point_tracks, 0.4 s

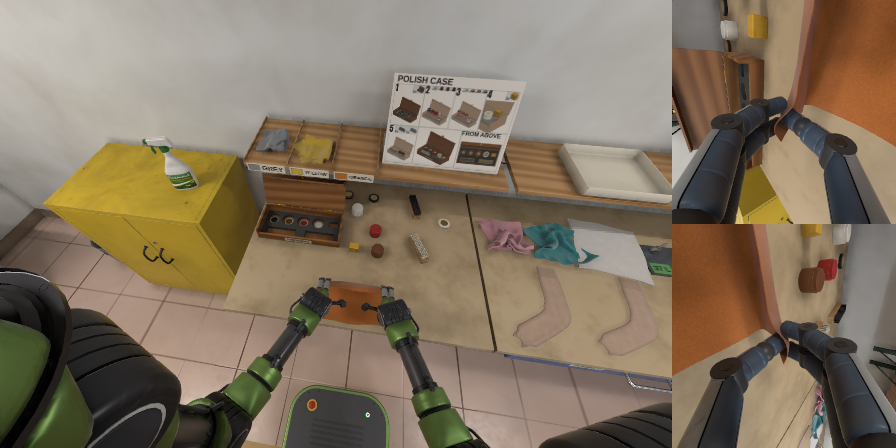R 180 247 966, 12 -31 94, 8 -94 -32, 0, tips 0 -5 146, 12 5 148, -12 5 148. L -38 222 984, 11 -32 94, -8 94 33, 0, tips 0 5 147, 12 -5 148, -12 -5 148. Base. Camera 1811, 0 -60 -80
0: (386.8, 312.0, 0.853)
1: (384.2, 293.6, 0.969)
2: (385.0, 288.9, 0.962)
3: (0.000, -0.005, 0.146)
4: (0.012, 0.005, 0.148)
5: (-0.012, 0.005, 0.148)
10: (319.1, 302.4, 0.872)
11: (324.5, 285.3, 0.988)
12: (324.8, 280.6, 0.981)
13: (0.000, 0.005, 0.147)
14: (0.012, -0.005, 0.148)
15: (-0.012, -0.005, 0.148)
base: (0.000, 0.000, 0.000)

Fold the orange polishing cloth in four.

0: (385.7, 325.2, 0.852)
1: (383.3, 304.7, 0.968)
2: (384.1, 300.1, 0.961)
3: (0.000, 0.008, 0.140)
4: (0.012, -0.005, 0.144)
5: (-0.012, -0.005, 0.143)
10: (317.7, 315.8, 0.870)
11: (323.2, 296.7, 0.986)
12: (323.6, 292.1, 0.979)
13: (0.000, -0.009, 0.141)
14: (0.012, 0.006, 0.143)
15: (-0.012, 0.006, 0.143)
